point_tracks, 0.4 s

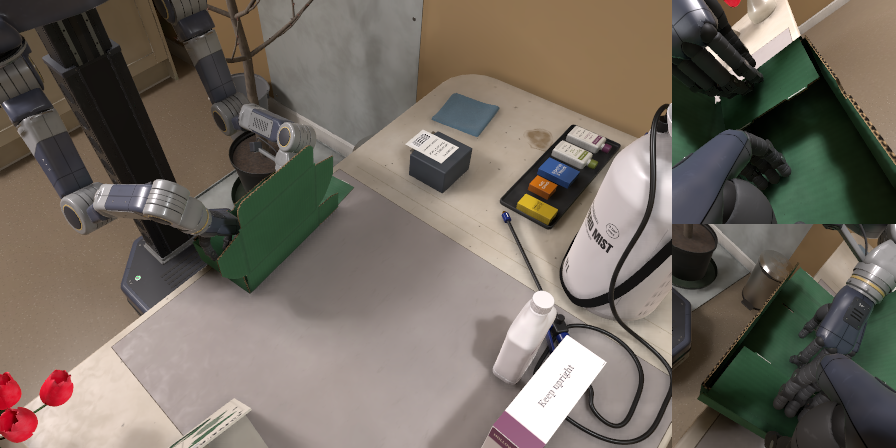R -252 59 1121, -6 76 65, 64 -47 61, 22, tips 15 29 124, 22 66 125, 4 66 126, -13 65 121, -28 67 109. L -142 16 1241, 6 64 76, 47 -69 54, 47, tips 15 -16 124, 21 -77 125, 4 -78 125, -12 -79 122, -28 -80 109. Base. Camera 1719, -6 -64 -76
0: (214.6, 207.3, 1.043)
1: (212.3, 254.9, 1.108)
2: (227.1, 245.3, 1.134)
3: (0.015, 0.029, 0.124)
4: (0.022, 0.066, 0.125)
5: (0.004, 0.066, 0.126)
6: (-0.013, 0.065, 0.121)
7: (-0.028, 0.067, 0.109)
10: (268.5, 195.7, 1.149)
11: (283.8, 220.1, 1.259)
12: (269.0, 239.4, 1.223)
13: (0.015, -0.016, 0.124)
14: (0.021, -0.077, 0.125)
15: (0.004, -0.078, 0.125)
16: (-0.012, -0.079, 0.122)
17: (-0.028, -0.080, 0.109)
base: (0.000, 0.000, 0.000)

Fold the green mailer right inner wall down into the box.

0: (206.2, 222.6, 1.059)
1: (216.8, 266.8, 1.131)
2: (230.7, 254.5, 1.152)
3: (0.015, 0.029, 0.125)
4: (0.021, 0.065, 0.125)
5: (0.004, 0.069, 0.127)
6: (-0.013, 0.066, 0.121)
10: (268.9, 198.4, 1.155)
11: (284.7, 221.1, 1.266)
12: (269.4, 241.6, 1.229)
14: (0.021, -0.084, 0.125)
15: (0.003, -0.077, 0.126)
